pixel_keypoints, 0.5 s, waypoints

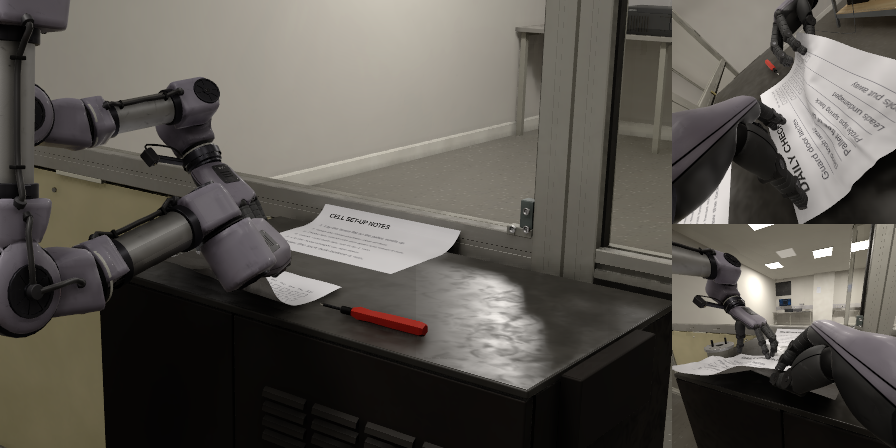R -145 59 1581, -39 46 80, 56 -57 60, 12, tips 21 39 125, 21 53 123, 5 80 125, -14 80 122, -35 80 110. L -179 42 1775, -1 97 23, -76 -15 63, 96, tips 12 10 123, 26 -104 125, 5 -105 126, -16 -104 122, -39 -100 105. Base. Camera 515, 1 -97 -25

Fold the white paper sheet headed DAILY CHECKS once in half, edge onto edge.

R425503500393567502401555498t501507498i499493497m500500500r500501500l500500500 L385405499346507487399527490t500500500i500500500m500501500r500500500l499498499
